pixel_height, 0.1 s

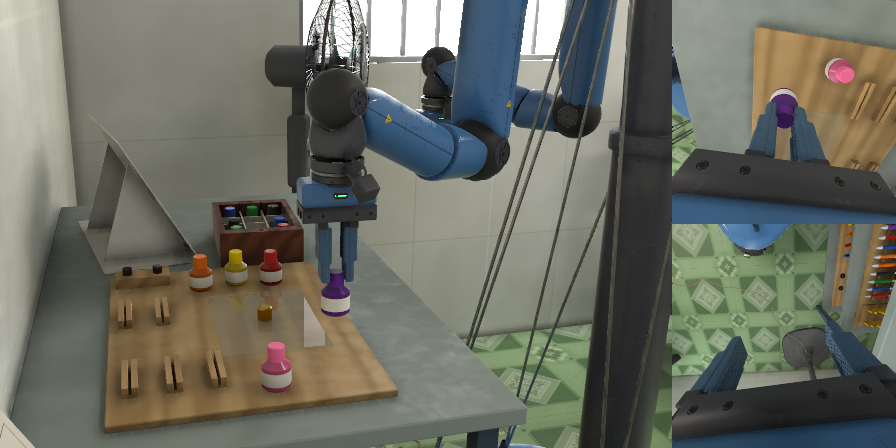R 225 376 1708, 0 100 0, -92 0 -38, 94. L 3 352 945, 0 100 0, -98 0 -21, 20. Base. Camera 496, 0 29 96, 100 -1 0

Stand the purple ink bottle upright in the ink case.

R433163120 L325262145500500501480 B500500500
